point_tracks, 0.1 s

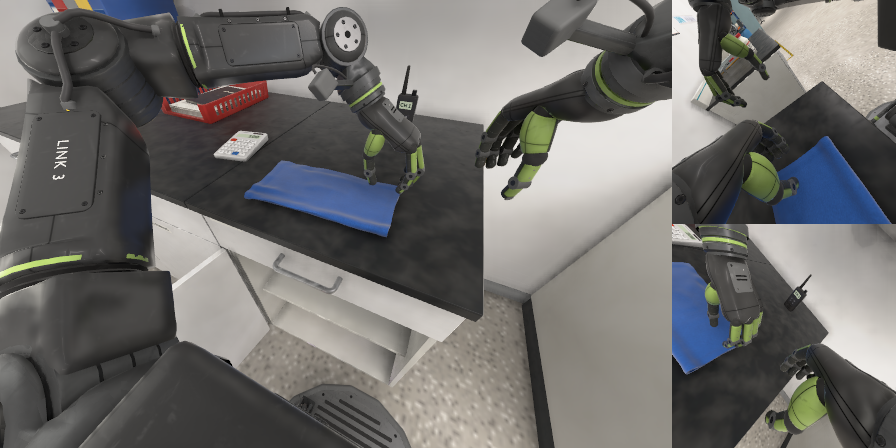R 234 -74 327, -1 70 71, 5 -71 70, 62, tips 15 8 124, 21 85 126, 4 85 125, -13 86 122, -27 88 109. L 95 -78 420, 0 71 70, -92 -27 27, 37, tips 15 -20 124, 21 -73 125, 4 -73 125, -12 -74 122, -27 -75 110. Camera 1195, 0 -70 -71
0: (553.5, 76.5, 0.241)
1: (509.7, 189.6, 0.298)
2: (484.0, 158.1, 0.355)
3: (0.015, 0.008, 0.124)
4: (0.021, 0.085, 0.126)
5: (0.004, 0.085, 0.125)
6: (-0.013, 0.086, 0.122)
7: (-0.027, 0.088, 0.109)
10: (399.0, 113.8, 0.336)
11: (371.1, 177.8, 0.428)
12: (401.2, 184.6, 0.412)
13: (0.015, -0.020, 0.124)
14: (0.021, -0.073, 0.125)
15: (0.004, -0.073, 0.125)
16: (-0.012, -0.074, 0.122)
17: (-0.027, -0.075, 0.110)

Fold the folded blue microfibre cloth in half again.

0: (553.5, 76.6, 0.241)
1: (509.7, 189.6, 0.298)
2: (484.1, 158.2, 0.356)
6: (-0.013, 0.087, 0.122)
7: (-0.027, 0.088, 0.110)
10: (396.5, 140.8, 0.362)
11: (370.5, 195.7, 0.454)
12: (398.7, 202.7, 0.439)
13: (0.015, -0.021, 0.124)
16: (-0.012, -0.073, 0.122)
